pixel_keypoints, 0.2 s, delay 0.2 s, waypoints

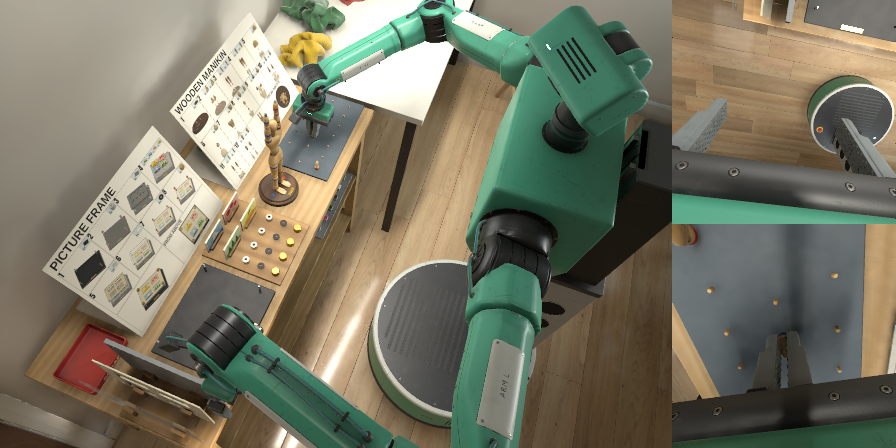R -70 -279 1567, -4 50 86, -92 -35 16, 7. L -158 258 868, -4 50 87, 36 -80 48, 110. Base. Camera 1252, 4 -50 -86

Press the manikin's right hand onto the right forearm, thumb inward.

R476318496479361497473359496 L396698500422675500388783500 B500501500
